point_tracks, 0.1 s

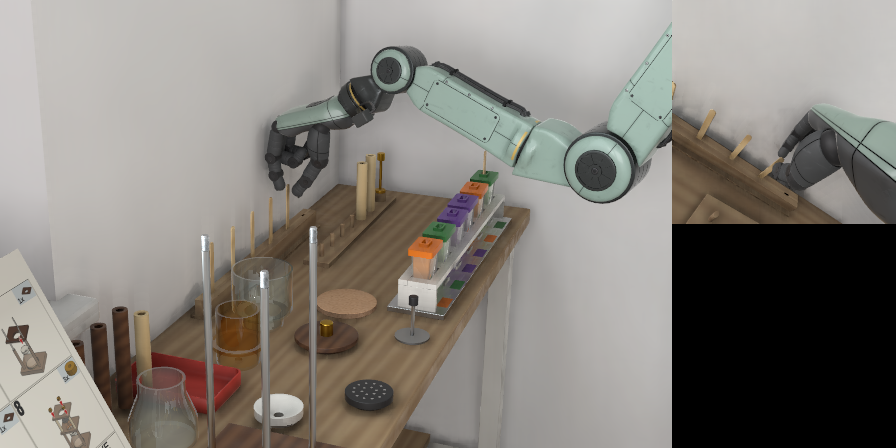R -74 -65 1790, -22 88 42, -91 -34 23, 2, tips 20 41 148, 21 71 150, 8 52 89, -14 48 80. Base. Camera 681, 1 -94 -35
0: (304.4, 113.2, 1.739)
1: (294.9, 184.6, 1.787)
2: (282.7, 180.1, 1.792)
3: (0.020, 0.041, 0.148)
4: (0.021, 0.071, 0.150)
5: (0.008, 0.052, 0.089)
6: (-0.014, 0.048, 0.080)
base: (0.000, 0.000, 0.000)

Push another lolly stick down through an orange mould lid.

0: (304.4, 115.8, 1.740)
1: (294.9, 187.0, 1.789)
2: (282.6, 182.5, 1.794)
